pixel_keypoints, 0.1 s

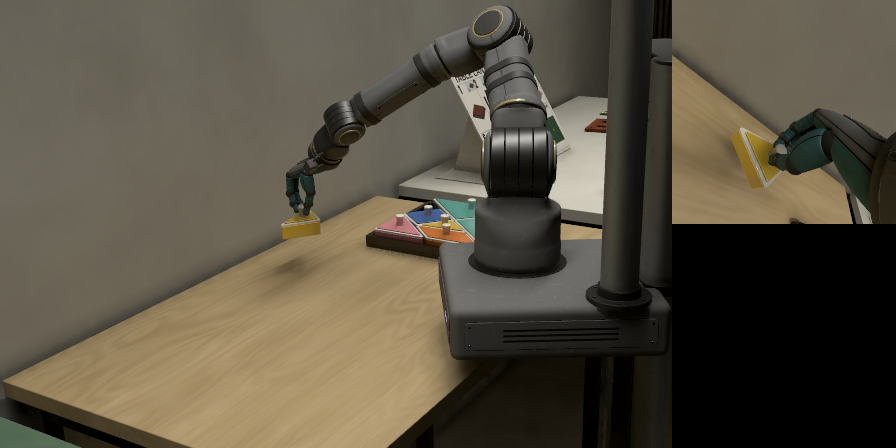R -64 -30 1925, 2 92 38, -69 -26 67, 7, tips 13 30 105, 18 50 105, 4 48 105. Base. Camera 1497, -4 -95 -31

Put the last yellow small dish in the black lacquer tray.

R486376521492466522484461519t501511497i499493498m501496498 B500500500
